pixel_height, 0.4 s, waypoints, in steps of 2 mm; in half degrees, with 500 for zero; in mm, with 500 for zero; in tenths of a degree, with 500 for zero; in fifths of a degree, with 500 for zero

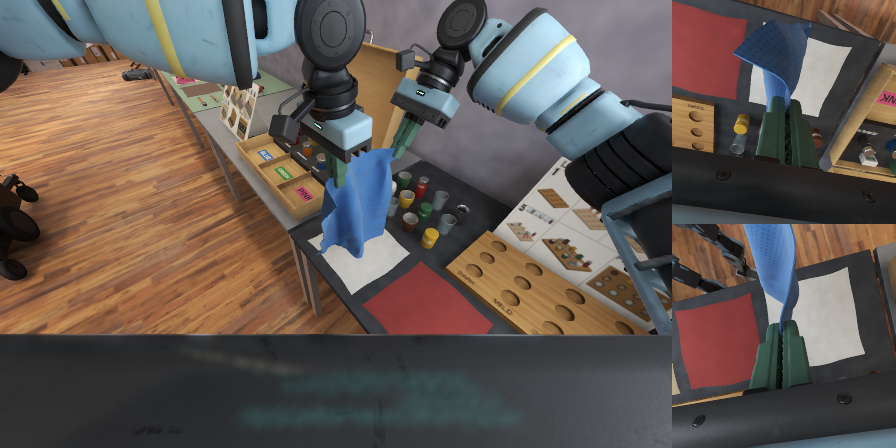R 126 251 423, -40 88 -27, -58 -1 82, 2. L 3 243 319, 7 100 6, -61 -1 79, 2. Base. Head 0 49. Camera 1438, 0 75 66, 100 0 0

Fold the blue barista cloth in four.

R400145598503493494498 L337178597500498499502 B500500500
